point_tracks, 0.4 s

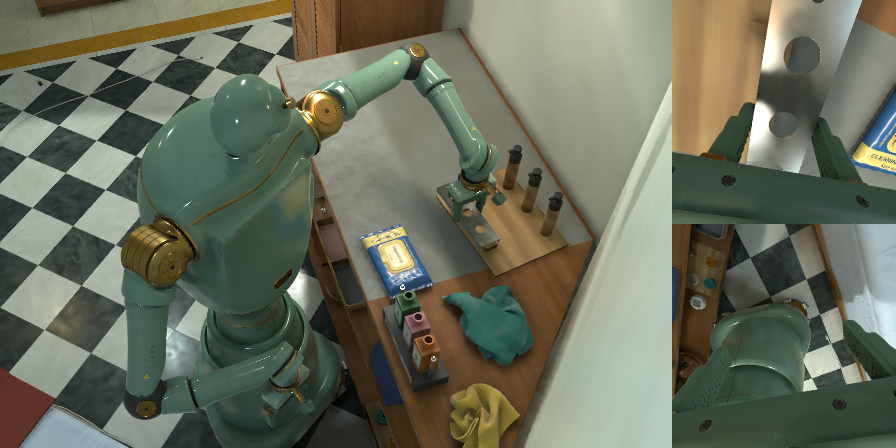R -111 423 1767, 1 61 79, -63 62 -46, 110. L 339 -30 1930, 2 61 79, -90 36 -25, 56. Base. Camera 2423, -2 -61 -79
0: (284.3, 380.2, 1.672)
1: (305.7, 382.8, 1.798)
2: (269.2, 423.2, 1.737)
10: (472.6, 180.9, 1.834)
11: (454.2, 216.6, 1.920)
12: (479.4, 206.3, 1.939)
base: (0.000, 0.000, 0.000)

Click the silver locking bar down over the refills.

10: (472.2, 181.2, 1.831)
11: (455.2, 216.2, 1.918)
12: (477.2, 207.3, 1.934)
